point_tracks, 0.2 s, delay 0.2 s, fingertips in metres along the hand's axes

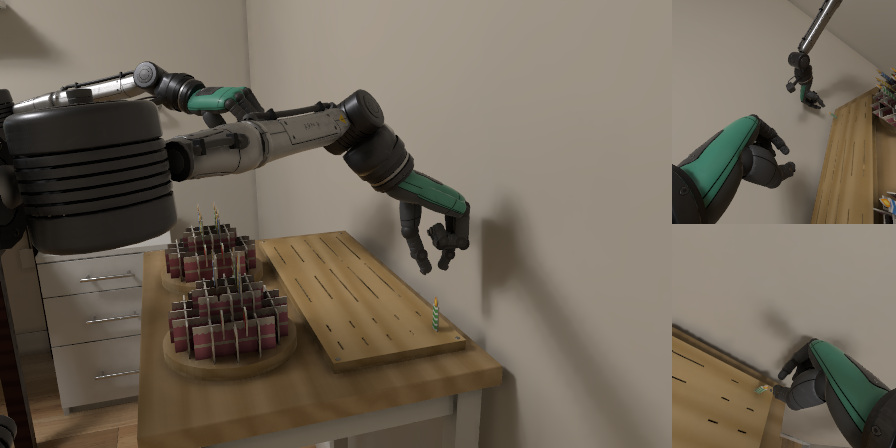R 130 50 734, 9 95 29, 97 -15 20, 2, tips 15 35 125, 16 59 125, 7 44 74, -10 40 66, -21 39 60. L -134 -127 931, 62 76 19, -64 34 69, 4, tips 15 -33 124, 16 -61 126, 6 -44 74, -10 -40 66, -21 -39 59. Base. Camera 355, -1 -96 -28
0: (430.5, 171.4, 0.698)
1: (426.2, 262.3, 0.732)
2: (441.5, 259.6, 0.736)
3 thumb: (0.015, 0.035, 0.125)
4 index: (0.016, 0.059, 0.125)
5 middle: (0.007, 0.044, 0.074)
6 ring: (-0.010, 0.040, 0.066)
7 little: (-0.021, 0.039, 0.060)
10: (206.8, 88.1, 0.908)
11: (250.5, 149.7, 0.939)
12: (258.4, 143.3, 0.922)
13 thumb: (0.015, -0.033, 0.124)
14 index: (0.016, -0.061, 0.126)
15 middle: (0.006, -0.044, 0.074)
16 ring: (-0.010, -0.040, 0.066)
17 little: (-0.021, -0.039, 0.059)
base: (0.000, 0.000, 0.000)

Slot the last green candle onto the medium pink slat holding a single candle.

0: (431.6, 209.3, 0.712)
1: (428.3, 296.6, 0.746)
2: (443.3, 293.6, 0.750)
10: (206.7, 87.9, 0.908)
11: (250.4, 149.6, 0.939)
12: (258.3, 143.1, 0.922)
14 index: (0.016, -0.061, 0.125)
